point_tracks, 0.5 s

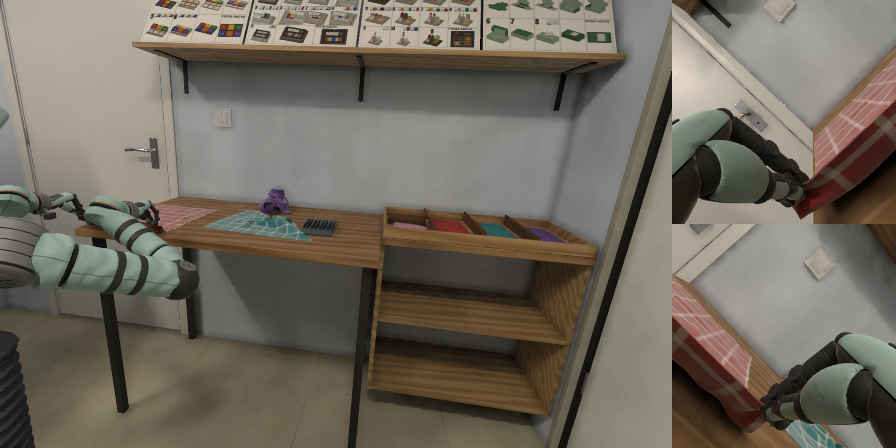R -587 -7 1055, 5 59 81, 14 -80 58, 0, tips 12 40 105, 19 41 105, 2 39 105. L -842 -34 1089, 6 58 81, -15 81 -57, 0, tips 11 -38 105, 19 -41 105, 2 -38 106. Base. Camera 1158, 6 -96 -27
0: (130.8, 196.4, 0.958)
1: (150.1, 223.4, 1.049)
2: (153.0, 218.4, 1.061)
3: (0.012, 0.040, 0.105)
4: (0.019, 0.041, 0.105)
5: (0.002, 0.039, 0.105)
10: (52.4, 188.5, 0.992)
11: (77.9, 215.2, 1.084)
12: (81.5, 210.4, 1.095)
13: (0.011, -0.038, 0.105)
14: (0.019, -0.041, 0.105)
15: (0.002, -0.038, 0.106)
base: (0.000, 0.000, 0.000)

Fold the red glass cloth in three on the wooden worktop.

0: (141.6, 178.1, 0.994)
1: (154.0, 211.5, 1.064)
2: (157.4, 207.8, 1.079)
3: (0.015, 0.063, 0.094)
4: (0.015, 0.026, 0.099)
5: (0.004, 0.033, 0.101)
10: (65.8, 171.0, 1.028)
11: (83.0, 203.8, 1.098)
12: (87.4, 200.3, 1.113)
13: (0.015, -0.061, 0.095)
14: (0.016, -0.026, 0.098)
15: (0.005, -0.031, 0.101)
